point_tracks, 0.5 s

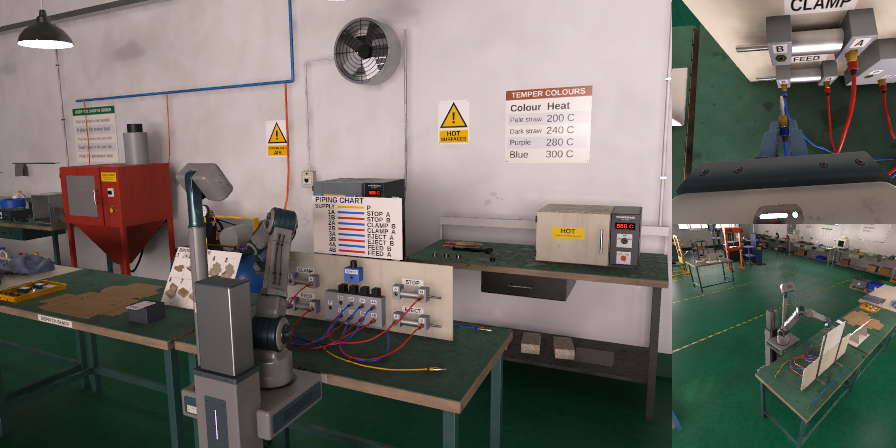R -260 260 2377, 26 79 55, 88 4 -48, 13. Base. Camera 1625, -3 -99 -16
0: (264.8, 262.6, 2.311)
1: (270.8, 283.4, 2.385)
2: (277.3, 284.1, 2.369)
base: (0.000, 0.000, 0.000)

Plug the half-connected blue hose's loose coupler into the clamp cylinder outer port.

0: (271.5, 261.2, 2.355)
1: (278.8, 281.7, 2.426)
2: (282.6, 282.2, 2.416)
